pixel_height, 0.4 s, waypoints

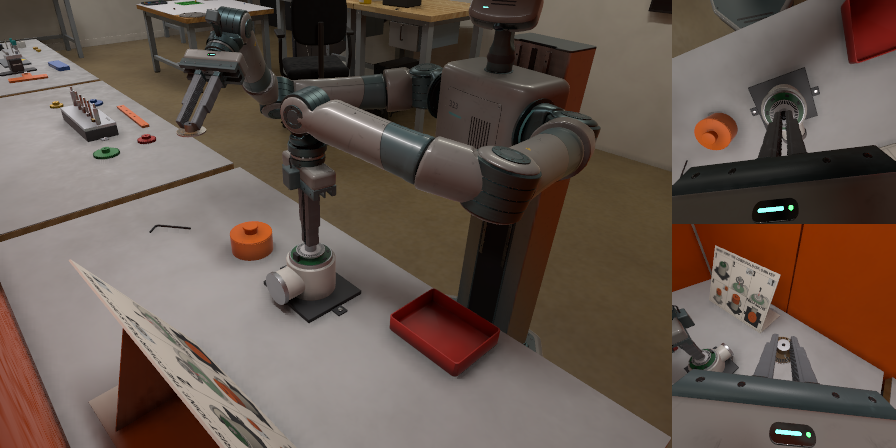R -289 338 937, -25 56 -79, -95 0 30, 22. L -50 533 816, 0 100 0, 49 0 -87, 8. Base. Camera 665, 0 52 85, 100 0 0

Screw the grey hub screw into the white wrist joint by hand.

R189120327500500500478 L309236133499586501492
